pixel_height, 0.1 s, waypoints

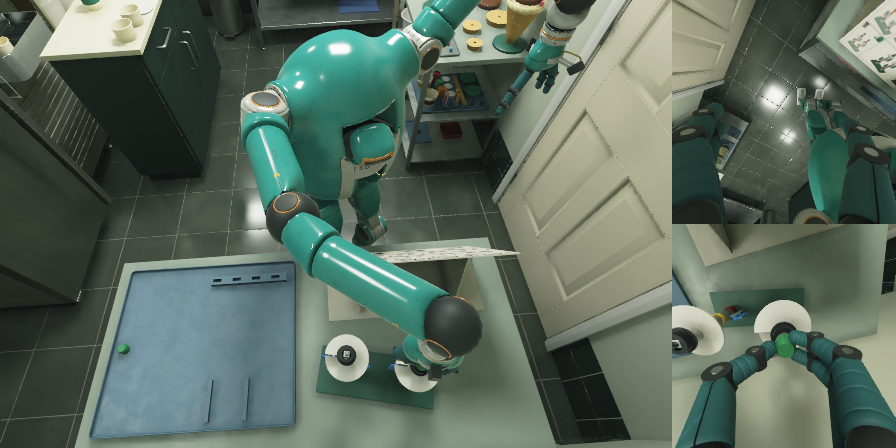R 136 672 110, 3 100 -1, 99 -3 -13, 12, tips 0 -16 144, 12 13 146, -12 14 146. L 435 579 695, 0 100 0, -83 0 -55, 126, tips 0 75 145, 12 -74 147, -12 -74 147. Base. Camera 939, -3 86 51, 100 3 0

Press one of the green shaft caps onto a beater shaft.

R422361264500500500488t500523488i500482492m500480491 L522096360 B500500500
